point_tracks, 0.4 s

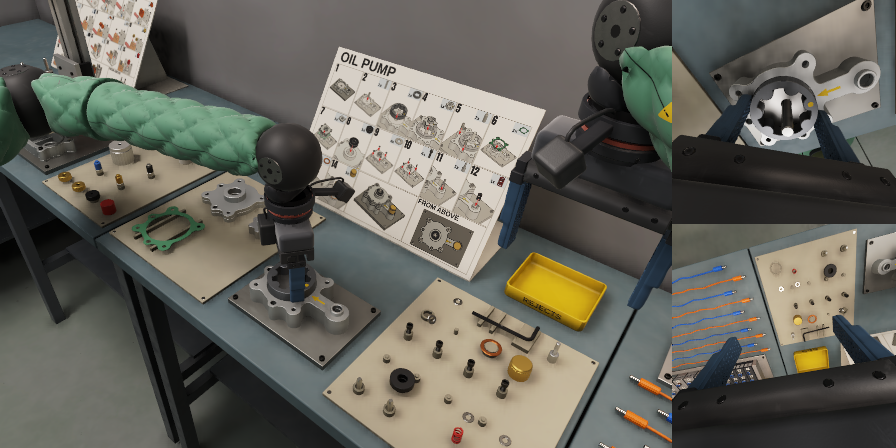R 214 34 471, -3 79 61, -77 -41 50, 110. L -68 78 798, -3 79 61, 24 60 -77, 76. Base. Camera 1388, 3 -79 -61
0: (617.2, 143.3, 0.398)
1: (645.6, 294.0, 0.439)
2: (503.4, 230.5, 0.503)
10: (289.1, 211.0, 0.725)
11: (296.7, 295.5, 0.761)
12: (286.0, 253.9, 0.835)
base: (0.000, 0.000, 0.000)

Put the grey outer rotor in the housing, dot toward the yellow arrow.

0: (616.9, 143.2, 0.398)
1: (645.6, 294.0, 0.438)
2: (503.3, 230.5, 0.503)
10: (289.0, 213.8, 0.728)
11: (296.1, 296.3, 0.767)
12: (286.2, 257.7, 0.835)
